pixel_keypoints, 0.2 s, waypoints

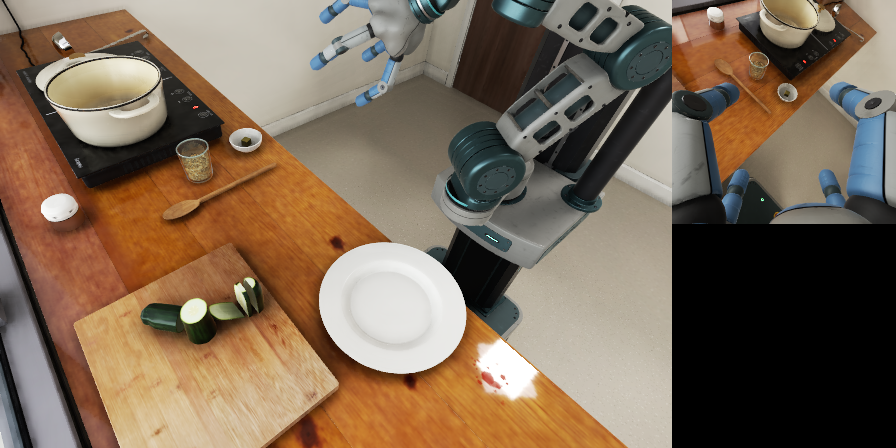R 18 -303 706, -69 20 70, 60 -39 70, 136, tips 0 -77 157, 78 0 157, 0 78 157, -78 0 158. Camera 646, 4 -66 -75

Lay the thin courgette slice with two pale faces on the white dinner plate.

R547230498476300502516281486t500512500i488500500m500488500r512500500
